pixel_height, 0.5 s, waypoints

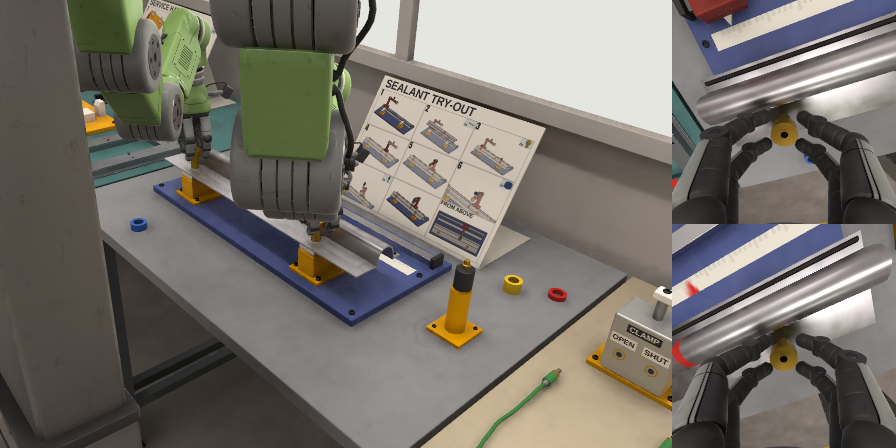R -7 565 1016, 0 100 0, 35 0 -94, 26, tips 18 -21 147, 18 21 147, -18 22 147, -18 -22 146. L -282 563 1308, 1 100 0, 41 0 -91, 27, tips 18 21 146, 18 -22 146, -18 -22 146, -18 22 147. Base. Camera 693, 2 49 87, 100 -5 0

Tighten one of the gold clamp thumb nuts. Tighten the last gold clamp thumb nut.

R316220127500503500485t500508500i500491500m500492500r500511500 L194150128500503501489t500495500i500506500m500505500r500494500 B500500500
